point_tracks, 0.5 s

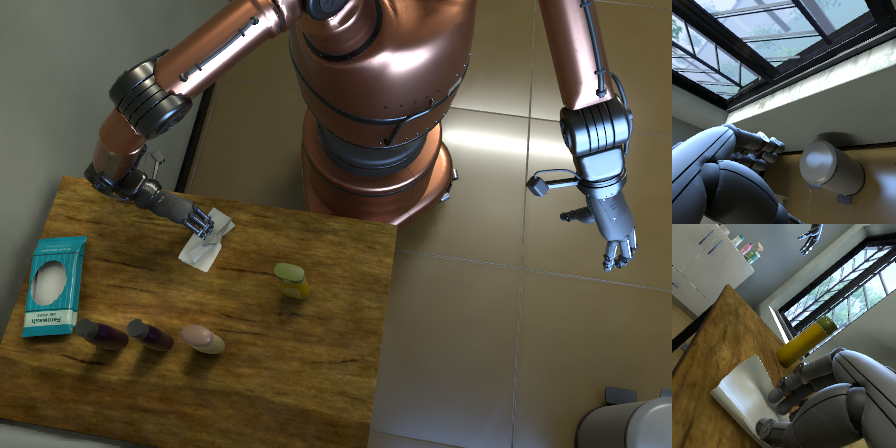R -276 3 1192, 44 51 74, 77 22 -60, 14, tips 13 26 104, 18 53 105, 4 52 106, -11 53 102. L 390 25 880, 2 36 93, -58 -76 30, 81, tips 13 10 103, 18 -89 104, 3 -89 105, -11 -90 102. Camera 1131, -2 -36 -93
0: (165.8, 192.9, 1.103)
1: (198.3, 222.7, 1.202)
2: (208.5, 226.2, 1.181)
3: (0.013, 0.026, 0.104)
4: (0.018, 0.053, 0.105)
5: (0.004, 0.052, 0.106)
6: (-0.011, 0.053, 0.102)
10: (622.0, 209.9, 0.768)
11: (564.2, 214.9, 0.895)
12: (610.7, 264.6, 0.865)
13: (0.013, 0.010, 0.103)
14: (0.018, -0.089, 0.104)
15: (0.003, -0.089, 0.105)
16: (-0.011, -0.090, 0.102)

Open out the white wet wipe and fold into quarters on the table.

0: (172.2, 196.7, 1.103)
1: (199.3, 224.1, 1.209)
2: (212.5, 229.3, 1.187)
3: (0.013, 0.021, 0.105)
4: (0.018, 0.057, 0.105)
5: (0.004, 0.057, 0.105)
6: (-0.011, 0.057, 0.102)
10: (622.1, 209.9, 0.768)
11: (564.3, 214.9, 0.895)
12: (610.8, 264.6, 0.865)
